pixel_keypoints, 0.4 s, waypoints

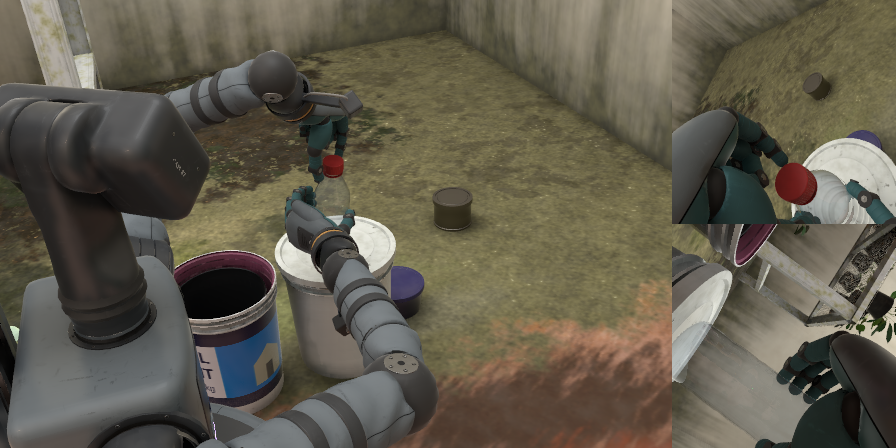R -10 -17 1169, 37 -43 82, -93 -12 36, 50, tips 15 15 124, 21 81 125, 4 79 125, -12 77 121, -28 75 109. L -11 -93 1116, 4 76 64, -46 58 -67, 31, tips 15 -15 124, 15 -77 125, 6 -43 74, -10 -40 66, -22 -39 59. Camera 927, -9 -85 -52

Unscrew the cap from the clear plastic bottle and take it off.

R462534500509486502477480498t503530493i500479497m500493498r500498500l500500500 L488303499485418502499396497t500492499i500509499m500500498r500500498l501500500
